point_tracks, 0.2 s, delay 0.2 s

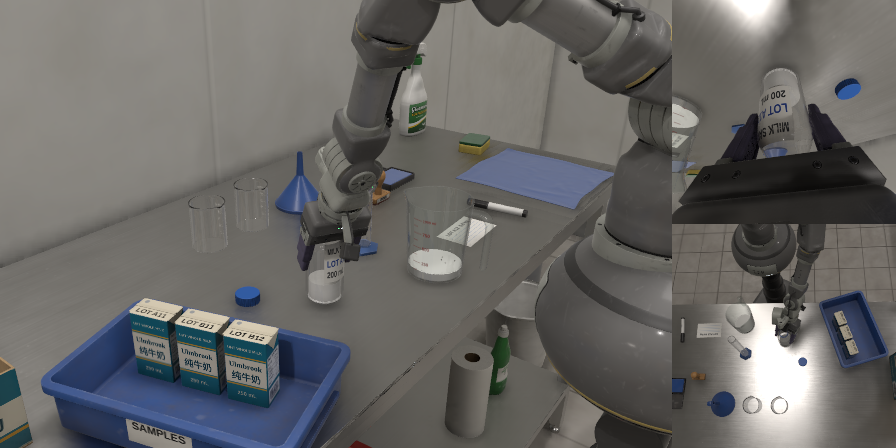R -18 53 1088, -18 62 76, -92 16 -35, 66. Camera 594, 1 -91 -42
0: (337.6, 208.8, 0.997)
1: (347.8, 250.3, 1.103)
2: (299.6, 259.5, 1.073)

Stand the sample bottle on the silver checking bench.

0: (337.7, 212.2, 1.000)
1: (345.3, 253.7, 1.105)
2: (302.7, 261.9, 1.078)
